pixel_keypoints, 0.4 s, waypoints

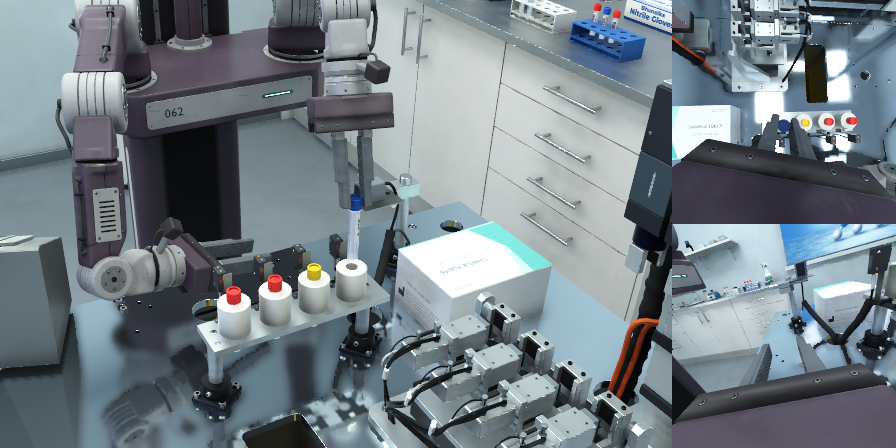R -136 49 1351, 78 -11 62, 59 44 -67, 44. L 27 -36 1134, 7 98 17, -96 11 -24, 19. Camera 840, 3 -85 -52

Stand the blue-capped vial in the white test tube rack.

R354557500408529500428556500 L513341504511470506525468502
